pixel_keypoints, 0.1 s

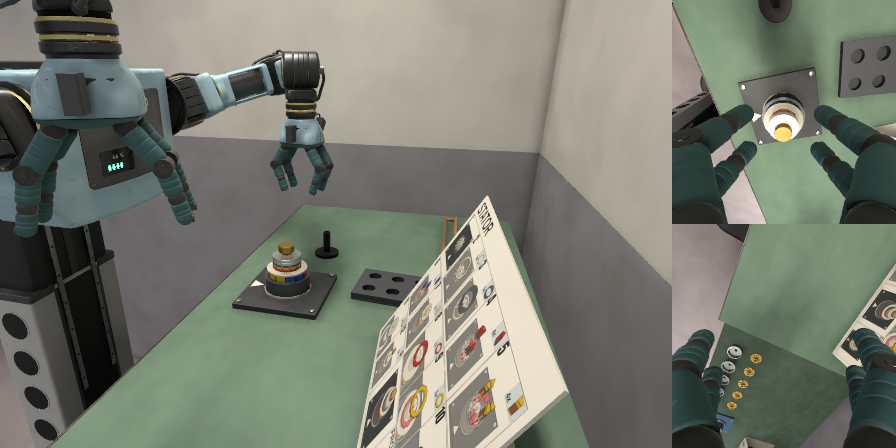R -210 -13 406, 0 94 35, 97 -8 22, 112, tips 19 -66 131, 19 66 131, -19 66 131, -19 -66 131. L -68 -82 886, 0 94 34, 90 15 -41, 49, tips 18 33 131, 19 -33 131, -19 -33 131, -19 33 131. Base. Camera 451, 0 -94 -35

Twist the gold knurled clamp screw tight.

R252277499t500500500i500500500m500500500r500500500 L466350501483441500452434503t500500500i500500500m500500500r500500500 B500500500
